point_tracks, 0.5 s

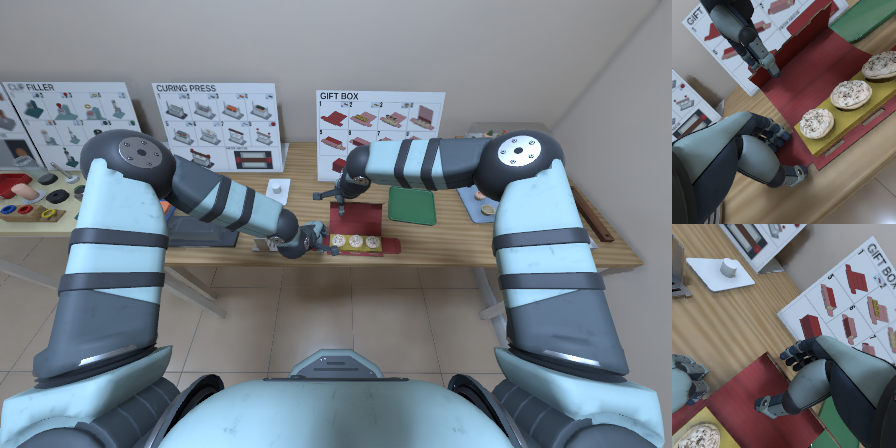R 11 -61 684, -6 64 77, -9 -77 63, 60, tips 13 3 104, 18 75 105, 4 76 105, -11 76 102. L -42 56 687, 21 54 81, -4 84 -55, 40, tips 12 -13 105, 18 -65 105, 3 -66 105, -11 -67 102. Base. Head 0 54. Camera 607, 0 -58 -81
0: (342.0, 171.0, 0.592)
1: (340.0, 212.8, 0.658)
2: (337.4, 194.0, 0.709)
3: (0.013, 0.003, 0.104)
4: (0.018, 0.075, 0.105)
5: (0.004, 0.076, 0.105)
6: (-0.011, 0.076, 0.102)
10: (309.6, 219.4, 0.589)
11: (320.6, 250.0, 0.670)
12: (322.1, 232.8, 0.703)
13: (0.012, -0.013, 0.105)
14: (0.018, -0.065, 0.105)
15: (0.003, -0.066, 0.105)
16: (-0.011, -0.067, 0.102)
base: (0.000, 0.000, 0.000)
head: (0.000, 0.949)

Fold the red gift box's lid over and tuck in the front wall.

0: (356.2, 173.2, 0.604)
1: (340.8, 212.5, 0.665)
2: (338.3, 193.5, 0.714)
10: (310.1, 220.9, 0.598)
11: (320.8, 252.6, 0.675)
12: (322.5, 234.0, 0.712)
14: (0.018, -0.066, 0.105)
15: (0.003, -0.077, 0.109)
